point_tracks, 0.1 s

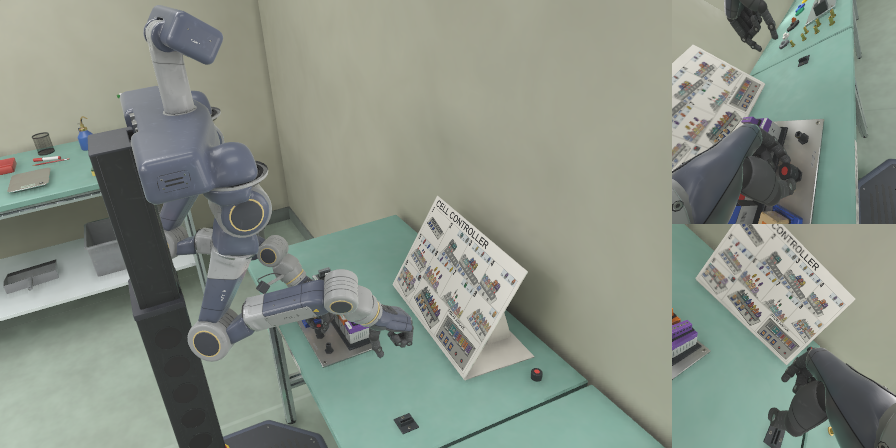R 122 271 1227, 9 87 49, 88 -30 36, 26, tips 15 19 124, 15 75 126, 6 43 74, -10 40 66, -21 39 60. L -45 270 1469, 11 86 50, -88 -14 44, 10, tips 12 -28 125, 19 -62 125, 7 -44 70, -10 -42 62, -21 -40 57. Base. Camera 986, -9 -87 -49
0: (388.1, 302.5, 1.168)
1: (381.6, 350.0, 1.218)
2: (399.2, 342.2, 1.235)
3: (0.015, 0.019, 0.124)
4: (0.015, 0.075, 0.126)
5: (0.006, 0.043, 0.074)
6: (-0.010, 0.040, 0.066)
7: (-0.021, 0.039, 0.060)
10: (311.9, 289.1, 1.409)
11: (312.9, 324.3, 1.476)
12: (323.0, 326.9, 1.462)
13: (0.012, -0.028, 0.125)
14: (0.019, -0.062, 0.125)
15: (0.007, -0.044, 0.070)
16: (-0.010, -0.042, 0.062)
17: (-0.021, -0.040, 0.057)
base: (0.000, 0.000, 0.000)

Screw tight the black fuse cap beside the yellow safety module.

0: (388.1, 302.5, 1.168)
1: (381.7, 350.0, 1.218)
2: (399.3, 342.2, 1.235)
3: (0.015, 0.019, 0.125)
10: (312.2, 288.9, 1.410)
11: (312.4, 323.9, 1.477)
12: (324.1, 326.9, 1.461)
13: (0.011, -0.024, 0.125)
14: (0.020, -0.067, 0.125)
17: (-0.020, -0.040, 0.057)
